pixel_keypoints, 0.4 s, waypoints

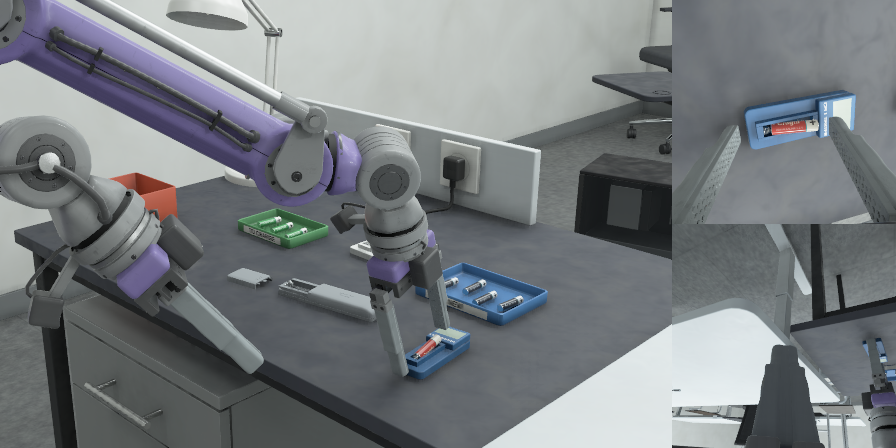R -76 112 803, 62 67 41, -25 -33 91, 0. L 100 138 1111, 21 83 51, 60 -53 60, 79. Camera 540, 0 -94 -34

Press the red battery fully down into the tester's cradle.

R312558500412704497407684503 L564554500603644498560713502
